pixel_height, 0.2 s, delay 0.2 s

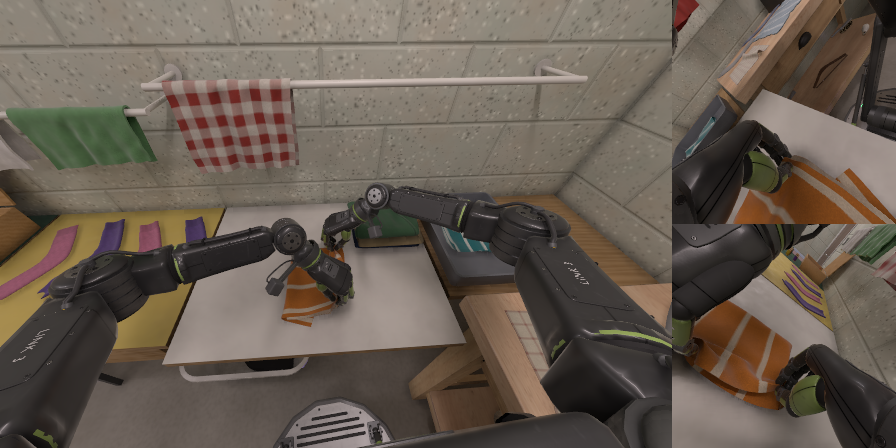R -2 544 441, -5 100 0, -100 -5 4, 0, tips 17 44 122, 21 57 125, 4 54 124, -13 52 121, -28 54 110. L -4 546 274, 1 100 5, -95 -1 33, 0, tips 16 -43 122, 20 -58 125, 4 -58 125, -13 -53 122, -27 -56 109. Base. Head -8 45. Camera 587, 0 71 70, 100 0 0

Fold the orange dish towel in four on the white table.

R339249031500499500500t501511495i499490496m500498499r500501500l500500500 L339300027501502500500t501489495i500510497m500504498r500500500l500500500 B500500500 E499500
